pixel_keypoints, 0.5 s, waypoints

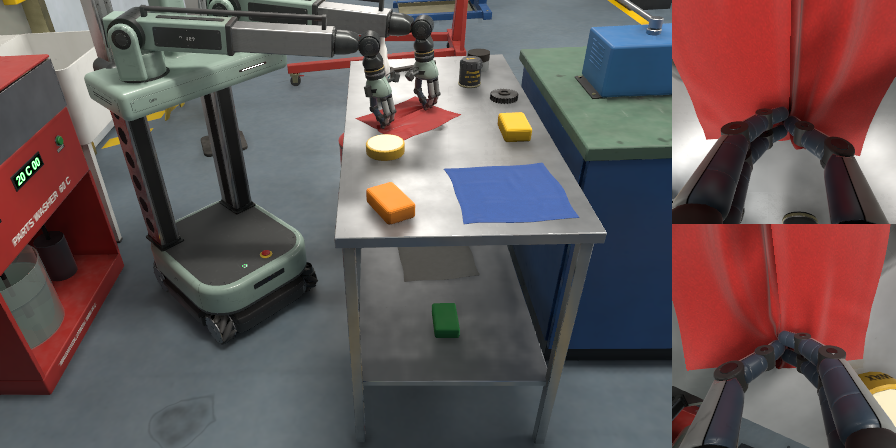R 149 -313 1720, 22 80 56, 60 34 -72, 0, tips 0 -8 146, 12 2 147, -12 4 147. L 295 -388 1811, 15 82 55, -60 -37 71, 0, tips 0 9 147, 12 -3 147, -12 -3 148. Camera 1553, -6 -82 -57

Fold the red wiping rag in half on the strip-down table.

R540277490t500506498i500494498m500494498 L587252489587306490592308490t500489495i500510496m500510496
